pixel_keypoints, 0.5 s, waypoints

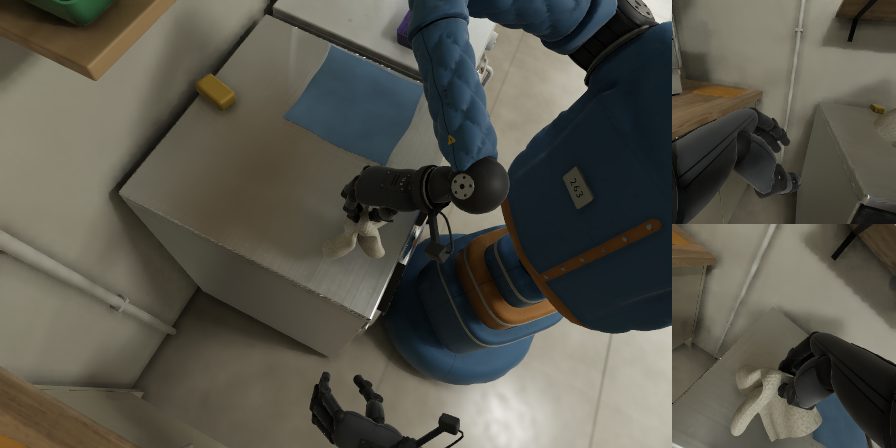R 48 -13 677, -14 37 92, -88 -47 5, 4, tips 10 40 122, 24 57 124, 6 63 125, -13 56 121. L 12 271 690, -25 -41 88, 95 7 30, 42, tips 17 -17 123, 26 -76 125, 6 -76 124, -15 -76 121. Camera 1618, 9 -39 -92

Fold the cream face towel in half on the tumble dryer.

R542435495530489496520480496t510529486i499485493m500488495r500496498 L545828469535720466494734458t500505500i500495500m500495500r500495500
